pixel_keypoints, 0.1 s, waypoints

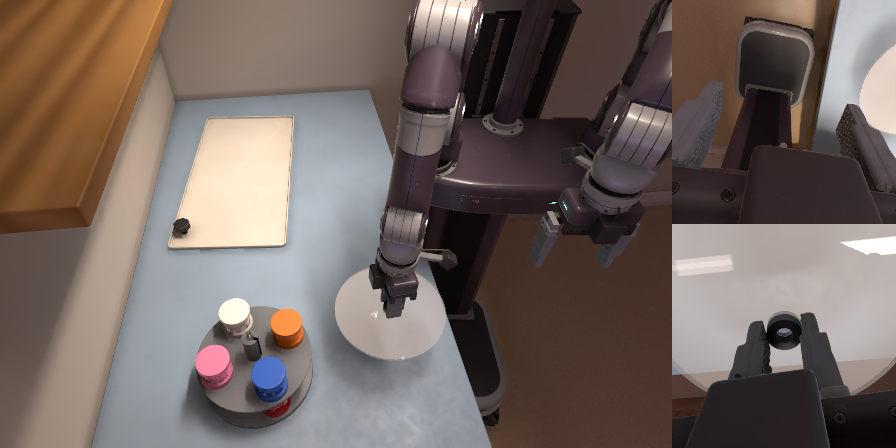R 106 154 858, 0 70 72, -21 -70 68, 27. L 366 50 692, 0 70 72, -100 0 0, 94. Base. Camera 853, 0 -70 -72

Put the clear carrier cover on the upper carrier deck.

R560551483555622490550601479 L765462500696546500768547500 B500500500
